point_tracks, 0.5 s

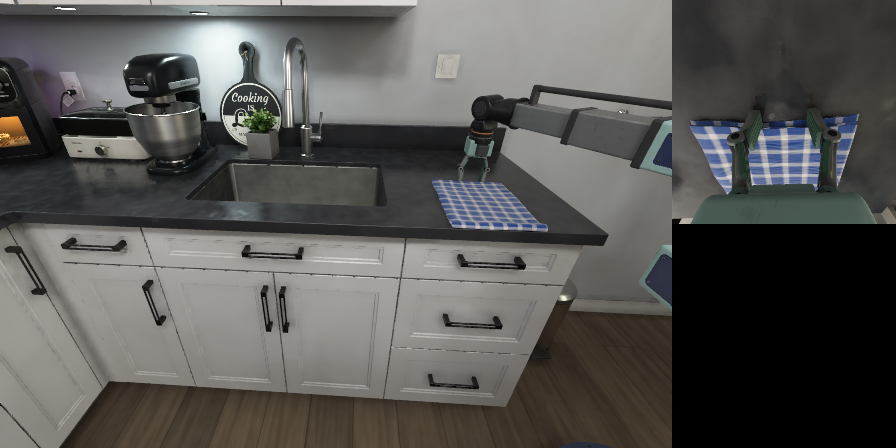R 453 -154 1054, 0 85 53, 100 5 -7, 59. Base. Camera 1314, 1 -87 -50
0: (478.4, 142.0, 0.990)
1: (457.6, 176.7, 1.057)
2: (481.7, 177.6, 1.051)
base: (0.000, 0.000, 0.000)

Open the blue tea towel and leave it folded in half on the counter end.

0: (491.9, 154.2, 0.891)
1: (468.1, 191.6, 0.957)
2: (494.6, 192.7, 0.952)
